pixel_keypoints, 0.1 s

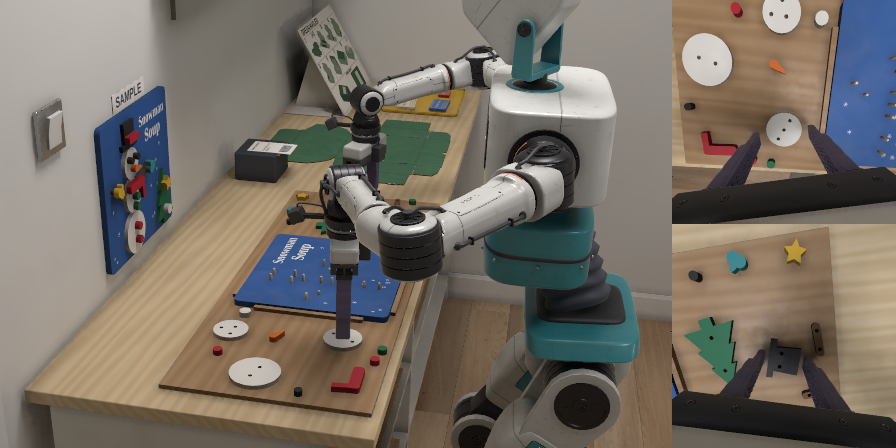R 65 -42 2288, -1 92 40, 49 -34 80, 66. L 12 168 1724, -2 91 40, 1 -40 91, 83. Base. Camera 1701, 1 -92 -40

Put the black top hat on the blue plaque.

R528401500522477507531468493 L507549500 B500500500
